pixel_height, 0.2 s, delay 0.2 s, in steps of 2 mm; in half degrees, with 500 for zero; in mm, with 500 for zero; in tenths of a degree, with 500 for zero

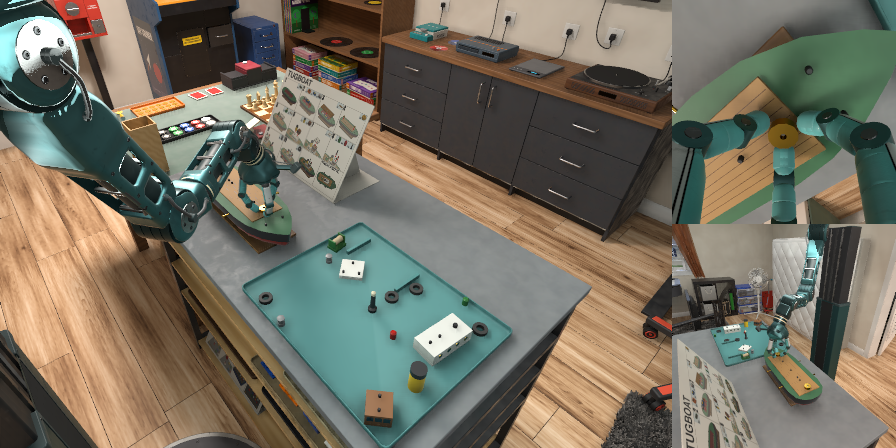R -190 651 882, 0 100 -1, -52 -1 -85, 25, tips 0 -22 152, 18 11 153, -16 9 152. Base. Camera 1586, 0 63 78, 100 0 0

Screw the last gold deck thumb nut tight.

R263206467500596500479t500513494i483491491m515491490 B500500500
